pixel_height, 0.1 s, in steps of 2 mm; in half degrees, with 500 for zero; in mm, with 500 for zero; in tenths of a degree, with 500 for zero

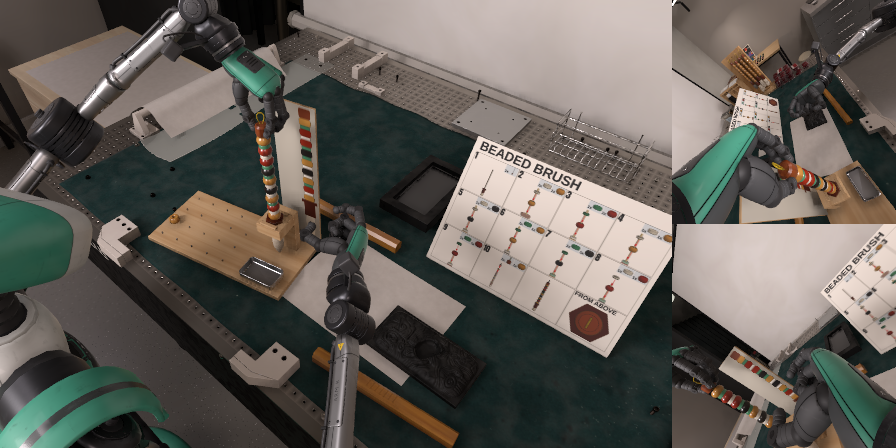R -32 631 633, -66 0 75, 75 0 66, 28, tips 16 17 107, 16 77 108, 6 44 74, -10 40 66, -22 39 60. L -138 529 758, 0 100 0, -90 0 44, 17, tips 15 -29 124, 24 -62 126, 6 -61 125, -10 -43 56, -22 -42 51. Base. Camera 1706, 0 72 70, 100 1 0

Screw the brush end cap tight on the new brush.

R320214538t500500500i500500500m500500499r500500500l500500500 L261127588500515500485t502477492i497515495m500509496r500501499l501501501 B500500500
